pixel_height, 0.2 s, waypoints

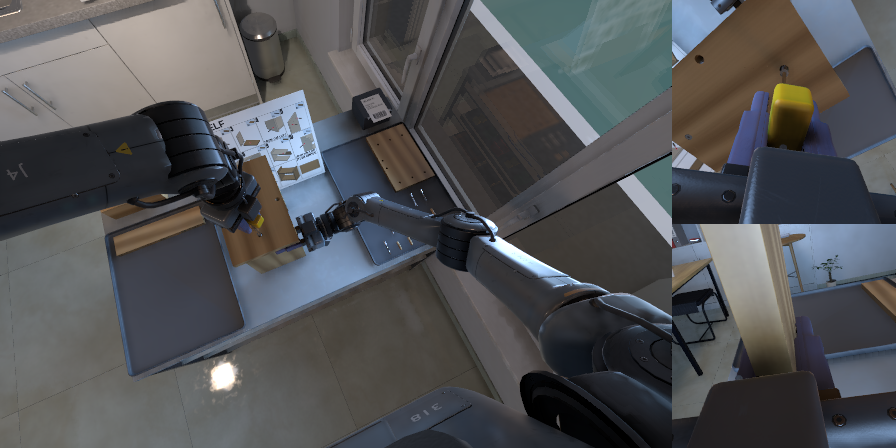R -161 768 205, -92 0 -39, -39 1 92, 20. L -178 548 199, 0 100 -1, -41 -1 -91, 26. Base. Camera 963, 0 94 33, 100 0 0

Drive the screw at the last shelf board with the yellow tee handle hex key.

R276244196500499500480 L248220409501553499474 B500500500
